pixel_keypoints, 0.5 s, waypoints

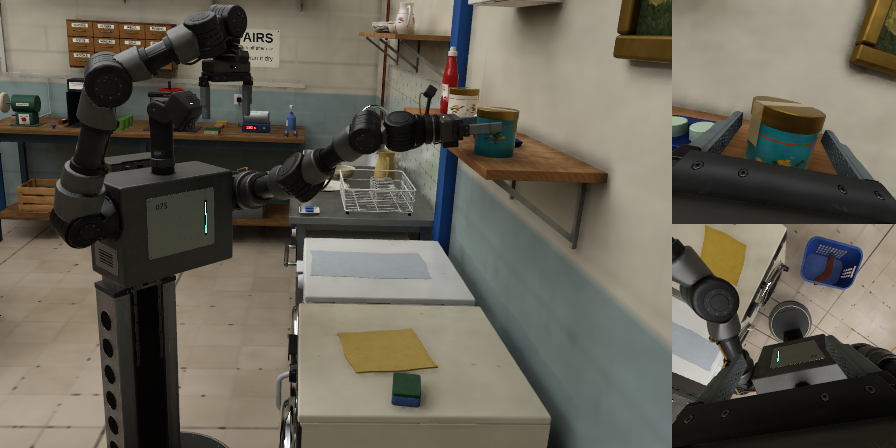R -261 -268 1515, -4 96 29, -67 19 -72, 110. L 354 -230 1450, 100 -8 -4, -1 29 -96, 110. Camera 806, 4 -96 -29

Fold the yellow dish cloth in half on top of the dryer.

R389255500410330500368335500 L576314517624334506628324502
